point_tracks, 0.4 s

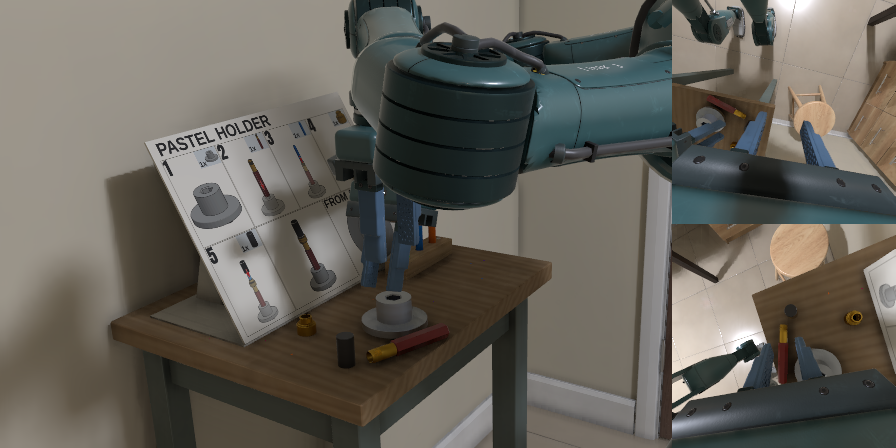R 57 69 1035, -13 99 -2, -72 -8 69, 32. L 56 17 828, 6 95 30, -61 28 -74, 48. Base. Camera 484, -6 -95 -31
0: (393.8, 183.4, 1.038)
1: (396.9, 281.4, 1.018)
2: (365.7, 276.1, 1.053)
10: (386.2, 120.8, 0.791)
11: (371.7, 250.1, 0.803)
12: (409.8, 230.2, 0.853)
base: (0.000, 0.000, 0.000)

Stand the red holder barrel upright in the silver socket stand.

0: (382.0, 204.3, 1.007)
1: (395.3, 304.6, 1.007)
2: (366.7, 296.3, 1.046)
10: (386.0, 120.8, 0.792)
11: (371.6, 250.0, 0.803)
12: (409.8, 230.1, 0.853)
